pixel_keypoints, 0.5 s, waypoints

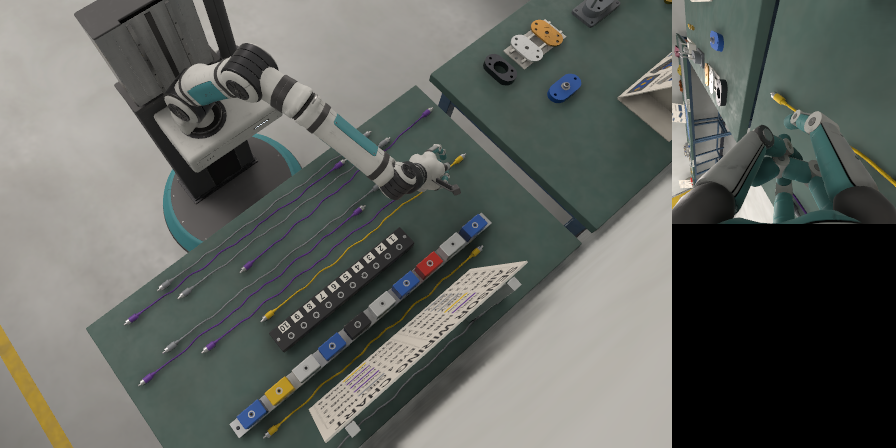R 286 -155 1379, 57 -22 79, -79 11 61, 21, tips 0 20 115, 13 -5 147, -15 -15 88, -8 12 146, -23 -8 146. Base. Camera 1311, -1 -34 -94

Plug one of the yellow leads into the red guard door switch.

R599414538625402534609407537t500509485i500500500m502498506r500500500l500500500 B500500500
